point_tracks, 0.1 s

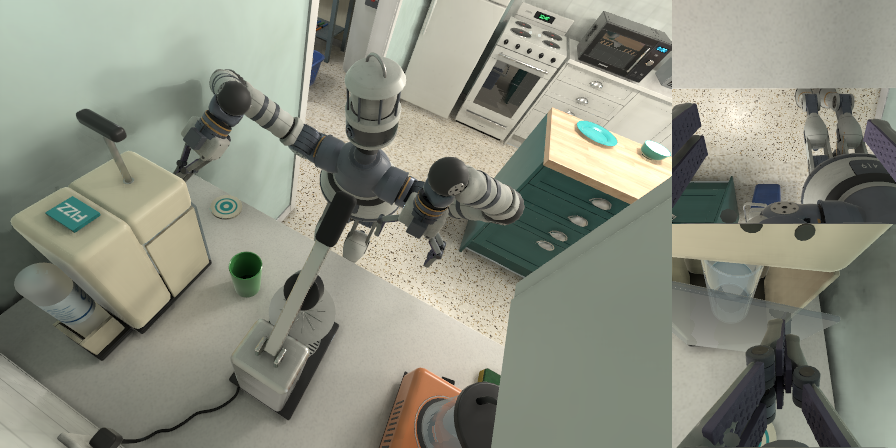R -368 -106 706, -67 69 28, -72 -69 -3, 0. L 157 54 719, -18 60 78, -87 -47 16, 120. Camera 782, 18 -60 -78
0: (205.0, 137.7, 0.672)
1: (179.8, 180.3, 0.706)
2: (173.5, 174.3, 0.706)
10: (421.8, 214.2, 0.626)
11: (375.0, 231.8, 0.730)
12: (428.4, 260.1, 0.708)

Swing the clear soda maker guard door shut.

0: (204.7, 138.4, 0.672)
1: (179.6, 181.0, 0.706)
2: (173.3, 175.1, 0.705)
10: (421.8, 214.2, 0.626)
11: (375.0, 231.7, 0.730)
12: (428.4, 260.1, 0.708)
